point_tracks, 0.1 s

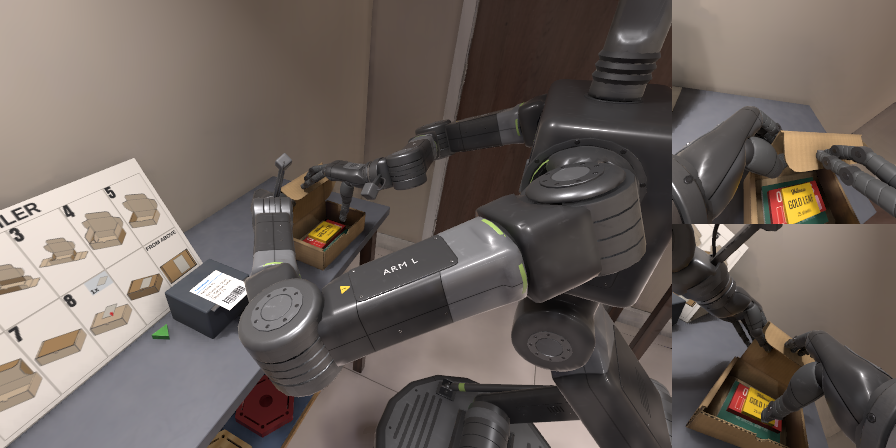R -27 -56 850, -42 59 69, -74 -66 11, 96, tips 15 -13 123, 21 106 124, 4 107 125, -12 107 122, -28 104 102. L -118 -53 874, 44 0 90, 87 24 -42, 2, tips 15 -35 123, 22 -51 125, 3 -52 125, -12 -53 120, -27 -53 109. Base. Camera 1364, 1 -84 -55
0: (345.8, 163.3, 0.768)
1: (341.7, 215.5, 0.843)
2: (305.2, 183.4, 0.857)
3: (0.015, -0.013, 0.123)
4: (0.021, 0.106, 0.124)
5: (0.004, 0.107, 0.125)
6: (-0.012, 0.107, 0.122)
7: (-0.028, 0.104, 0.102)
10: (254.7, 197.9, 0.766)
11: (290.0, 202.2, 0.870)
12: (282.6, 200.3, 0.879)
13: (0.015, -0.035, 0.123)
14: (0.022, -0.051, 0.125)
15: (0.003, -0.052, 0.125)
16: (-0.012, -0.053, 0.120)
17: (-0.027, -0.053, 0.109)
base: (0.000, 0.000, 0.000)

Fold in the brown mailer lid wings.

0: (344.9, 156.9, 0.765)
1: (342.3, 210.4, 0.839)
2: (305.3, 179.4, 0.855)
5: (0.004, 0.103, 0.126)
6: (-0.012, 0.106, 0.122)
10: (255.1, 199.5, 0.768)
11: (289.9, 203.7, 0.872)
12: (283.1, 202.0, 0.880)
13: (0.019, -0.066, 0.109)
14: (0.019, -0.032, 0.116)
15: (0.004, -0.043, 0.121)
16: (-0.012, -0.051, 0.119)
17: (-0.026, -0.050, 0.108)
